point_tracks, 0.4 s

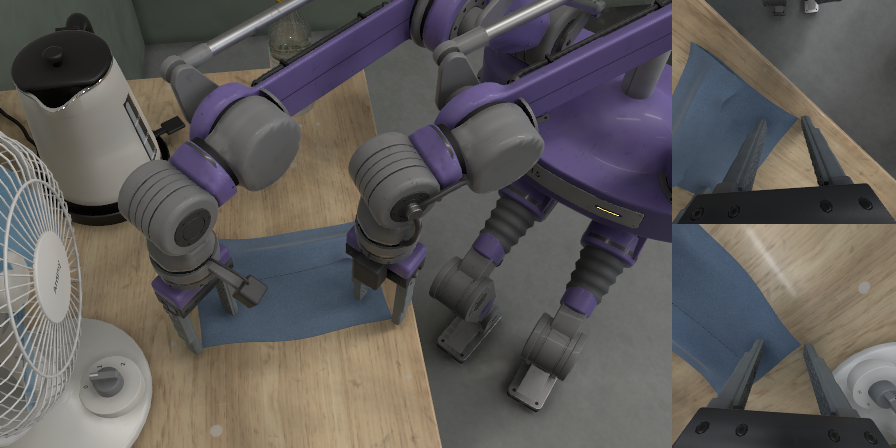R -151 123 825, 2 58 81, -59 66 -46, 53. L 54 97 841, 0 58 81, 81 48 -34, 46. Camera 761, -1 -59 -81
0: (192.1, 272.5, 0.727)
1: (230.9, 302.3, 0.841)
2: (190.4, 346.1, 0.808)
10: (384.6, 247.7, 0.743)
11: (400.9, 315.3, 0.829)
12: (356.7, 287.6, 0.852)

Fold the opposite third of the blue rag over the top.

0: (196.8, 276.5, 0.737)
1: (229.9, 310.3, 0.847)
2: (199.6, 343.7, 0.822)
10: (381.0, 252.9, 0.752)
11: (392.4, 316.0, 0.841)
12: (358.6, 294.7, 0.859)
